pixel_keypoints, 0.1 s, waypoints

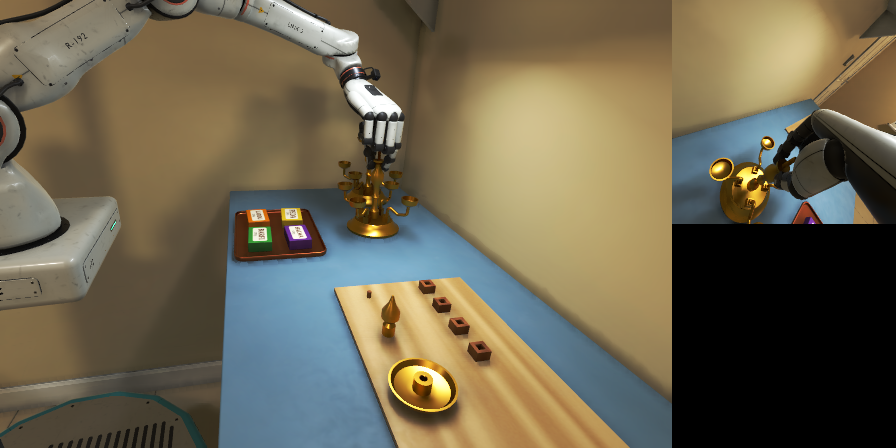R 105 -150 917, -2 94 35, 64 28 -72, 2, tips 15 48 178, 31 79 179, 9 63 99, -14 59 88, -31 58 80. Base. Camera 392, 5 -92 -39

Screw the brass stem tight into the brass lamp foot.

R545331500540406497544407503t513517494i495485494m500500500r500500500l500500500 B500500500
